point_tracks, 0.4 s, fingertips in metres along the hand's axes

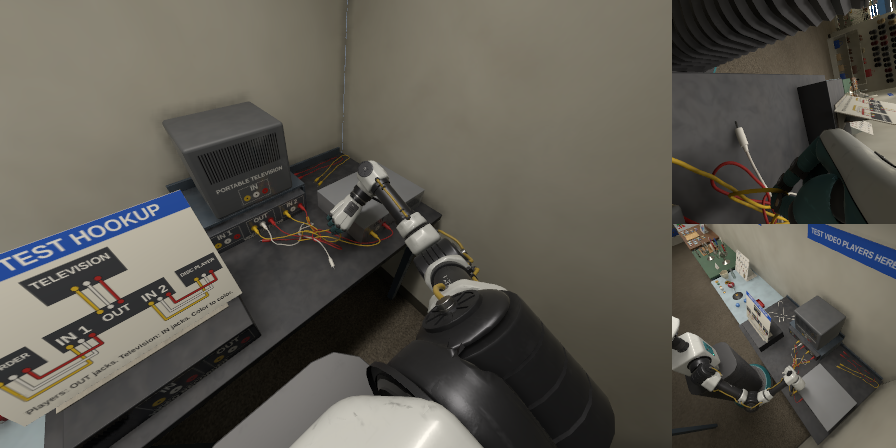R -6 23 767, -47 43 77, -43 65 -63, 0, tips 14 42 124, 17 51 126, 7 45 63, -10 43 56, -22 42 51. Base. Head -38 45. Camera 668, 1 -69 -73
0: (351.7, 213.6, 0.674)
1: (334.4, 227.8, 0.773)
2: (331.8, 231.7, 0.761)
3 thumb: (0.014, 0.042, 0.124)
4 index: (0.017, 0.051, 0.126)
5 middle: (0.007, 0.045, 0.063)
6 ring: (-0.010, 0.043, 0.056)
7 little: (-0.022, 0.042, 0.051)
base: (0.000, 0.000, 0.000)
head: (-0.667, 0.790)

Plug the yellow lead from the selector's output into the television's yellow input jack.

0: (354.9, 215.4, 0.667)
1: (337.2, 229.3, 0.767)
2: (334.5, 233.3, 0.754)
3 thumb: (0.017, 0.059, 0.118)
4 index: (0.020, 0.033, 0.118)
5 middle: (0.007, 0.044, 0.063)
7 little: (-0.021, 0.042, 0.051)
base: (0.000, 0.000, -0.001)
